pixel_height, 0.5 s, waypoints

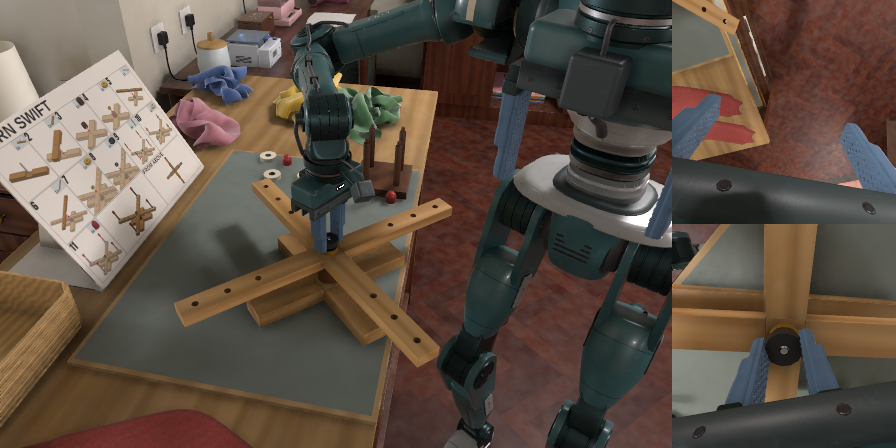R -14 533 683, 0 100 0, -66 0 -75, 29. L 185 229 355, 0 100 0, 74 0 -67, 110. Base. Camera 645, 0 59 80, 100 0 0

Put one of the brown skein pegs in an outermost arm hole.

R327238111499501500519 L576188416 B500500500
